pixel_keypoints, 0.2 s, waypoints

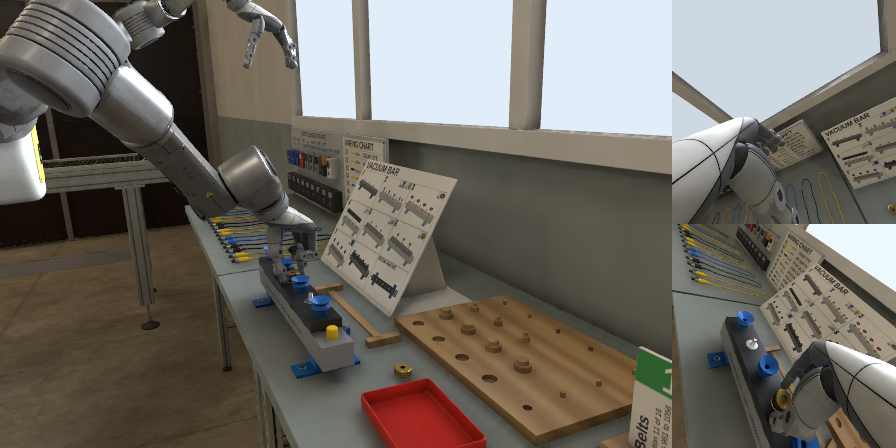R -84 93 969, 4 97 23, 56 -22 80, 20, tips 14 25 134, 16 77 136, 7 46 79, -11 44 71. L -163 -406 1277, 5 97 24, -84 17 -51, 104, tips 9 10 133, 25 -112 135, 6 -113 135, -11 -113 131. Camera 415, -5 -97 -24

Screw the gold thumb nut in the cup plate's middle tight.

R452478499452576495461564505t500500500i500499499m500501500r500500500 L431183501412259500456259500
